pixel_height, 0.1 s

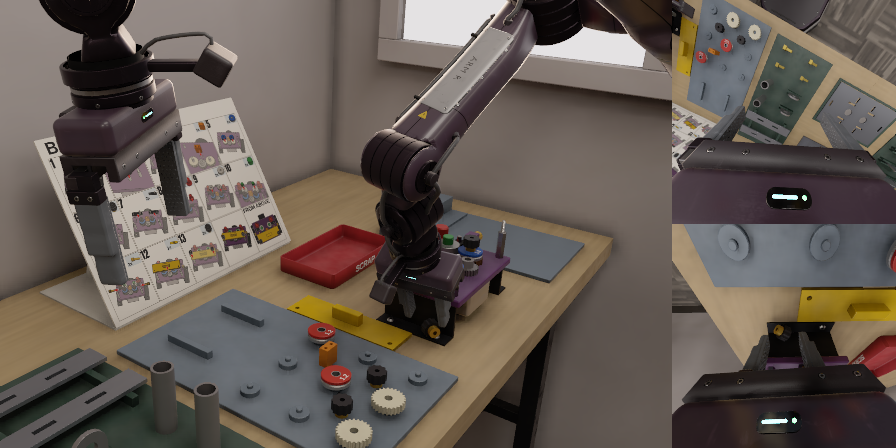R 149 495 884, 22 90 38, -87 1 50, 42. L -155 238 549, 11 99 9, -22 12 -97, 110. Base. Camera 541, 1 38 93, 100 -3 0

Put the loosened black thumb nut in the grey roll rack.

R426315038500500500500 L147232304500500500500 B500500500
